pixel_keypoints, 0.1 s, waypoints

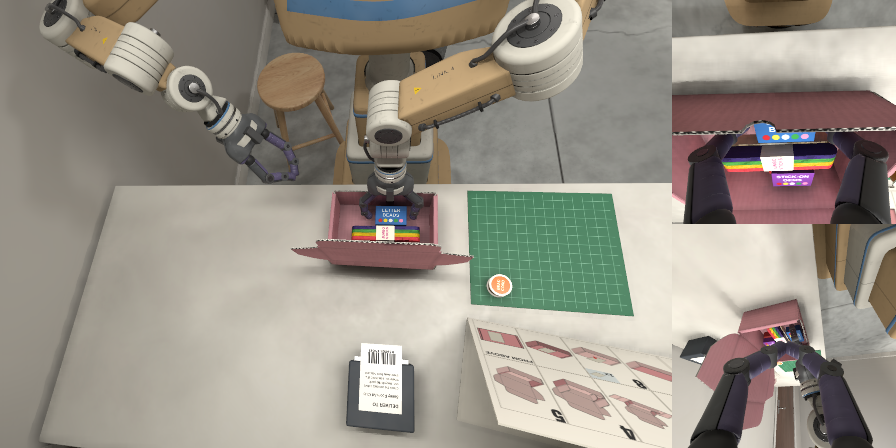R -91 -101 699, 62 47 62, 42 -87 24, 0, tips 0 -4 146, 0 7 147. L 124 -22 794, 13 53 84, 99 2 -16, 83, tips 0 51 146, 0 -48 147. Base. Camera 1573, -15 -34 -93

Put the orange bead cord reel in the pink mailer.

R407368500452430500456417500t500511494i500481491 L554429471575481476531479475t500498500i500499500 B500500500
